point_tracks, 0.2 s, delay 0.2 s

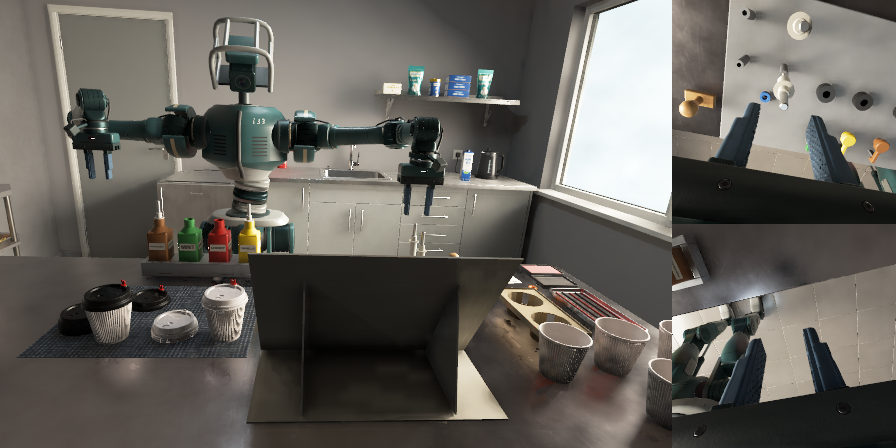R -691 -145 1146, -5 96 27, -100 -3 -8, 36. L 213 -35 1031, -5 96 27, -100 -3 -7, 44. Base. Camera 467, 5 -96 -27
0: (94.6, 131.8, 1.113)
1: (109.4, 174.1, 1.149)
2: (89.6, 173.4, 1.144)
10: (420.7, 164.0, 0.999)
11: (404.0, 209.2, 1.029)
12: (427.6, 209.9, 1.034)
base: (0.000, 0.000, 0.000)

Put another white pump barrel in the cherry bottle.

10: (419.0, 176.5, 1.007)
11: (402.5, 221.0, 1.038)
12: (426.0, 221.6, 1.042)
